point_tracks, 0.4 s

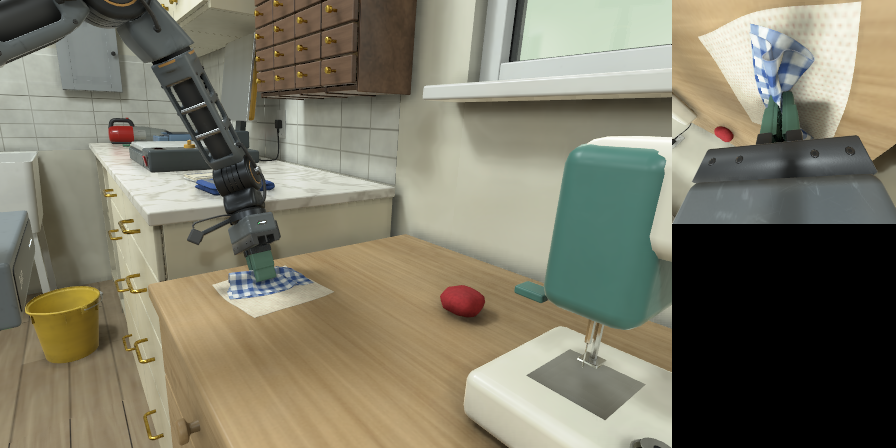R -133 92 718, 28 95 -11, -56 25 79, 3. Camera 1080, 2 -96 -26
0: (245.9, 210.8, 0.731)
1: (265.2, 272.1, 0.709)
2: (260.1, 273.9, 0.727)

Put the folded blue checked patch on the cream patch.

0: (243.3, 202.3, 0.730)
1: (266.5, 262.0, 0.695)
2: (252.8, 267.0, 0.743)
